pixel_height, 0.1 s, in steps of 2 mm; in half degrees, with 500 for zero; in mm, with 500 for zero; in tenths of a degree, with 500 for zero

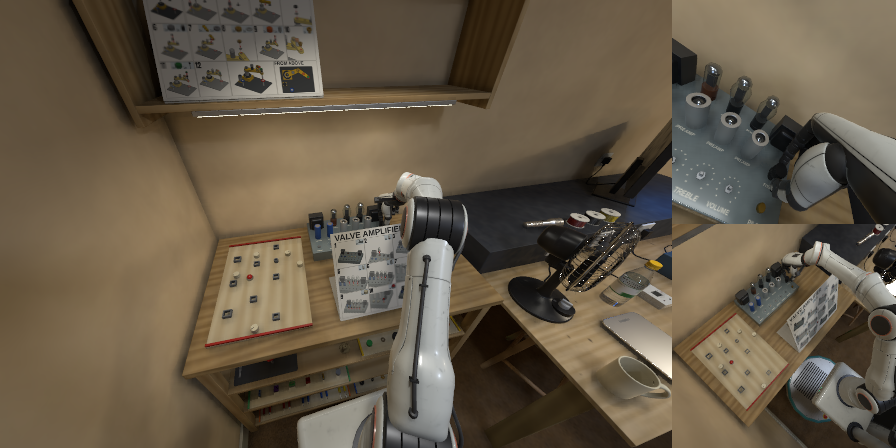R 220 631 836, 0 100 0, -16 0 99, 11, tips 21 43 177, 22 90 178, 9 62 105, -14 57 94, -30 55 84. Base. Camera 1545, 0 61 79, 100 0 0

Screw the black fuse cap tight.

R382222457500500500489t500506499i500494499m500500498r500501499l500500498 B500500500
